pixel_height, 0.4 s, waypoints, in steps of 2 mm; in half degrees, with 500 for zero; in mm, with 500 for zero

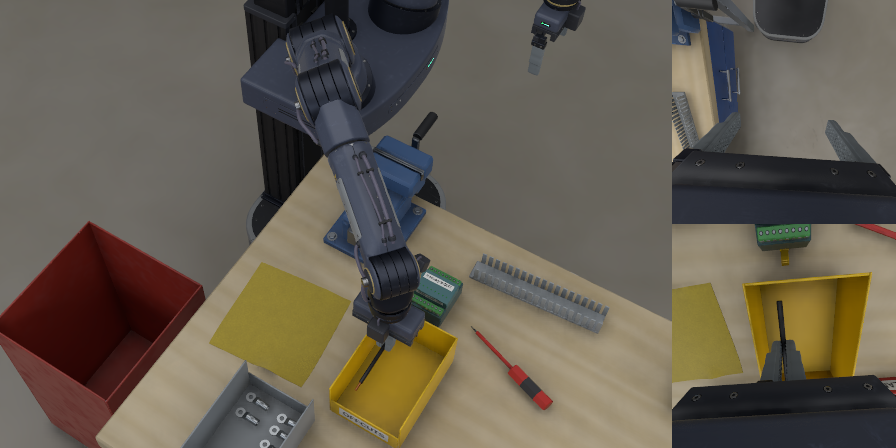R 78 1455 746, 0 100 0, 85 0 -53, 5. L 392 1283 1272, 0 100 0, 53 0 85, 110. Camera 2411, 0 83 56, 100 1 0

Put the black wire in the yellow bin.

R385359443500500499495 L547047564
